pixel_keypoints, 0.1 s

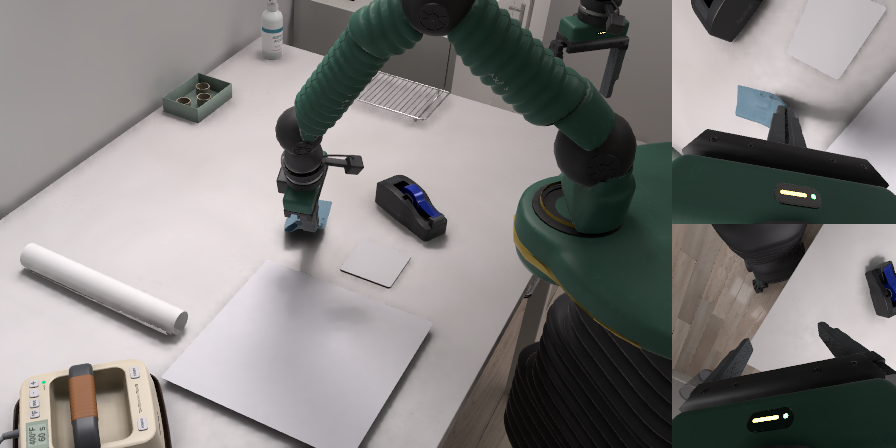R 433 -234 1579, -5 79 62, -94 17 -28, 110. L -44 -3 1529, 4 52 85, -24 83 -50, 2. Base. Camera 991, 5 -79 -62

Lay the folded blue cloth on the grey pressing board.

R754213500769298500707311500 L468438499471505499475485500 B500500500
